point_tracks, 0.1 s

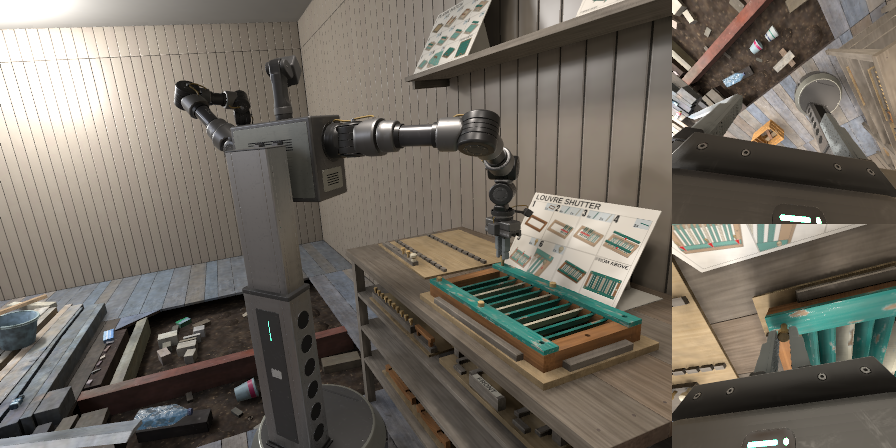R 549 101 1248, 10 97 24, 30 20 -93, 16. L -423 -310 1848, 10 97 24, 84 4 -55, 110. Base. Camera 560, -11 -97 -24
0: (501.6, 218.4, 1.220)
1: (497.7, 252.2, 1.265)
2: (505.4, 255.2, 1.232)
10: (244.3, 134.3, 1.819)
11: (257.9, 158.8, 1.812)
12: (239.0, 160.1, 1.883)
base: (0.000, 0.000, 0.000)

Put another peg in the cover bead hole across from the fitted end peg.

0: (501.5, 221.8, 1.223)
1: (499.4, 256.1, 1.261)
2: (503.7, 257.8, 1.242)
10: (244.4, 134.3, 1.820)
11: (258.1, 158.8, 1.813)
12: (239.1, 160.1, 1.884)
